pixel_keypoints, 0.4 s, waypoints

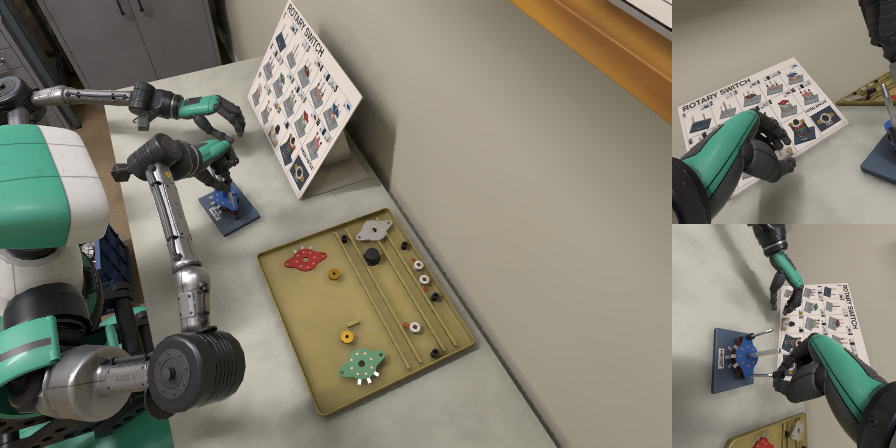R -227 -86 870, 36 53 77, 2 -83 56, 1, tips 16 35 124, 16 58 126, 7 45 63, -10 43 56, -22 42 51. L -253 -221 1039, 63 57 53, -78 47 42, 20, tips 15 -30 124, 21 -64 125, 4 -65 125, -12 -65 122, -27 -67 109. Base. Camera 806, 2 -58 -82

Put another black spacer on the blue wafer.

R357385511392446512393437508t502513496i501489496m500500500r500499500l501499501 L359313499391373501404358498t500499499i500500500m500501499r500500500 B500500500
